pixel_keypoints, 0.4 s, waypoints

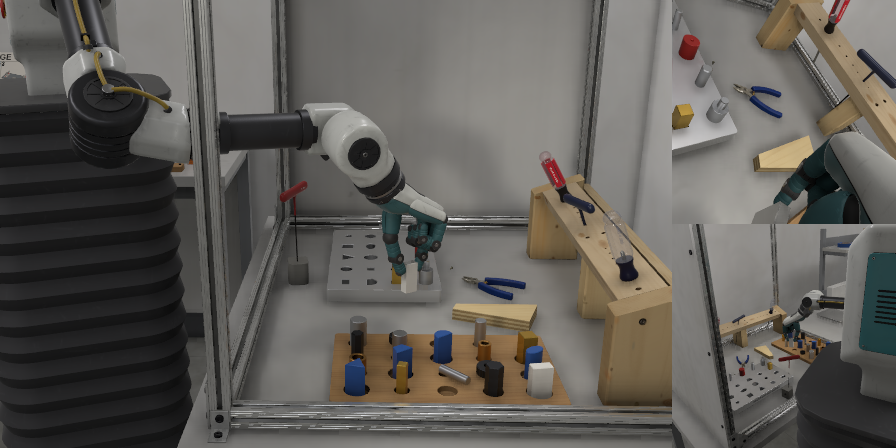R 109 59 1145, 1 95 31, 85 -18 49, 7, tips 15 31 124, 15 60 125, 6 45 62, -10 42 56, -22 42 51. Base. Camera 1315, -1 -95 -32

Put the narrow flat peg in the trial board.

R538422561534535559541529560t502515496i502485495m500500500r500500500l500500500 B500500500
